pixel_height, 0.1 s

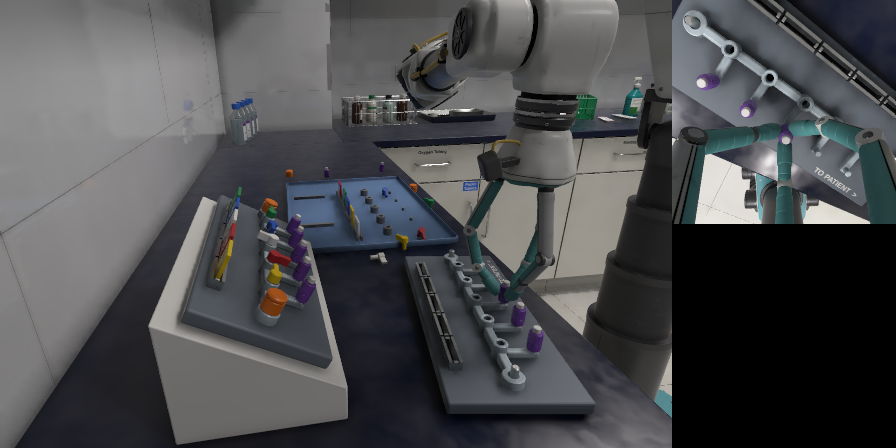R 210 277 447, -4 100 1, -8 -1 100, 8, tips 0 -9 198, 10 6 198, -8 6 198. Base. Camera 326, -1 38 92, 100 2 0

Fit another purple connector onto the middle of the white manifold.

R505290046500579500509t500516494i472488487m525487489 B500500500
